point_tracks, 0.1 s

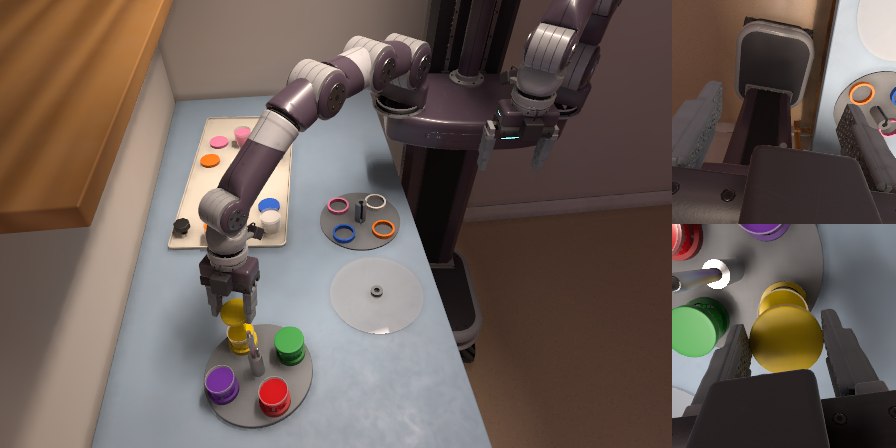R -196 167 852, -5 84 54, -97 -17 16, 58. L 335 -119 857, 0 70 72, -100 -1 1, 94. Base. Camera 853, 0 -70 -72
0: (227.9, 260.3, 0.787)
1: (251.9, 314.0, 0.846)
2: (213.9, 305.9, 0.859)
10: (528.1, 106.0, 0.771)
11: (479.2, 161.0, 0.858)
12: (538.4, 161.3, 0.857)
base: (0.000, 0.000, 0.000)

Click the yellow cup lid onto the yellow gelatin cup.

0: (228.8, 266.8, 0.787)
1: (248.6, 319.5, 0.847)
2: (217.7, 312.9, 0.856)
10: (528.1, 105.7, 0.772)
11: (479.1, 160.7, 0.858)
12: (538.3, 161.0, 0.857)
